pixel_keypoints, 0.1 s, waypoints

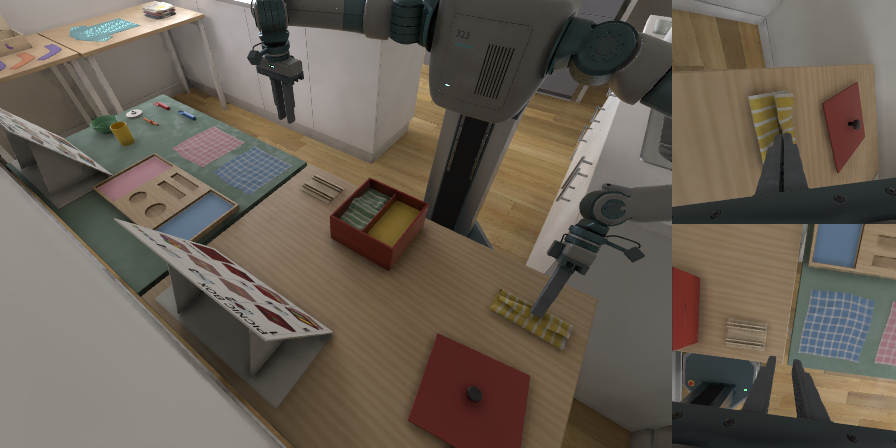R -145 -317 946, 2 66 75, -79 -44 42, 25. L 461 196 732, -38 89 24, -49 2 -87, 2. Base. Camera 722, -3 -66 -75

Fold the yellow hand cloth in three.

R444277501456342501444335500 L729559499700630495700625503 B500500500
